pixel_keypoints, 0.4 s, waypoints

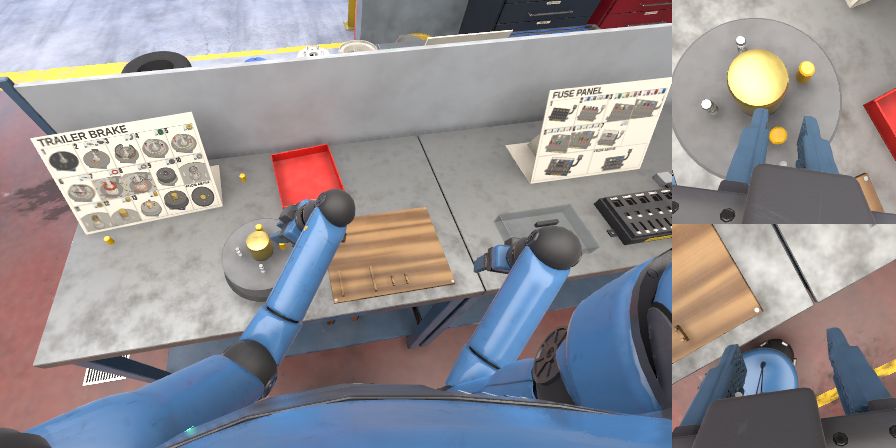R 372 104 744, 5 29 96, 99 14 -9, 69. L -136 20 777, -60 22 77, 35 -79 51, 27. Base. Camera 850, 0 -54 -84

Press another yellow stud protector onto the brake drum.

R683551500 L470494500448499500440522500 B512517459
